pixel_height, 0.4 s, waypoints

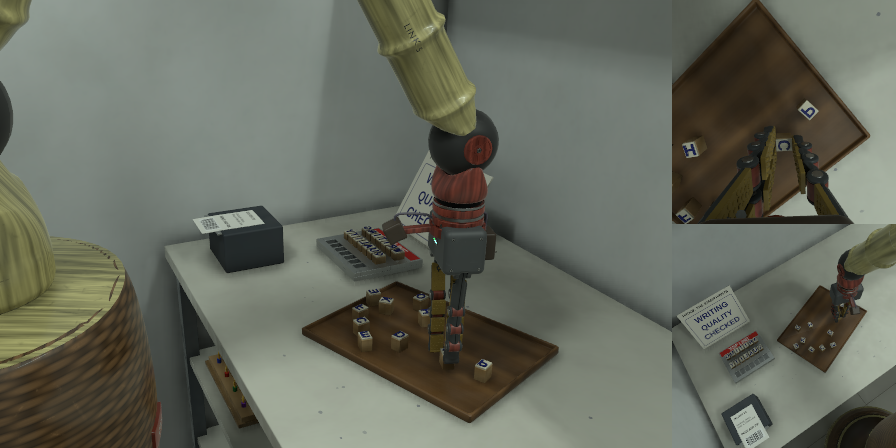R 149 489 796, -1 100 0, 10 0 -99, 19. Base. Camera 531, 0 37 93, 100 0 0

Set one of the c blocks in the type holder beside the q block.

R439295099500513500490 B500500500
